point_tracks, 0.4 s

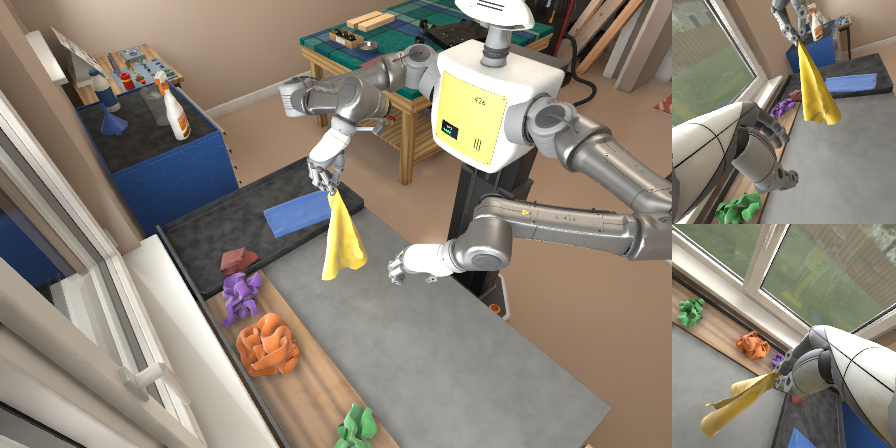R -13 -93 998, 7 70 71, -80 46 -37, 0, tips 17 44 135, 27 55 136, 7 53 137, -11 51 131. L 184 117 898, 5 55 83, 96 20 -19, 45, tips 14 -20 134, 24 -82 135, 6 -81 136, -11 -82 131. Base. Camera 1061, -7 -69 -72
0: (325.8, 147.6, 0.913)
1: (333.1, 185.0, 1.002)
2: (326.8, 188.4, 0.995)
3: (0.017, 0.044, 0.135)
4: (0.027, 0.055, 0.136)
5: (0.007, 0.053, 0.137)
6: (-0.011, 0.051, 0.131)
10: (421.9, 247.5, 0.798)
11: (429.3, 276.8, 0.892)
12: (401.0, 270.4, 0.905)
13: (0.014, -0.020, 0.134)
14: (0.024, -0.082, 0.135)
15: (0.006, -0.081, 0.136)
16: (-0.011, -0.082, 0.131)
base: (0.000, 0.000, 0.000)

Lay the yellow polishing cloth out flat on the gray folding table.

0: (325.8, 147.6, 0.913)
1: (333.1, 185.0, 1.002)
2: (326.8, 188.3, 0.995)
3: (0.020, 0.067, 0.125)
4: (0.022, 0.041, 0.131)
5: (0.006, 0.045, 0.132)
10: (427.0, 261.3, 0.799)
11: (430.0, 280.1, 0.907)
12: (401.9, 278.5, 0.908)
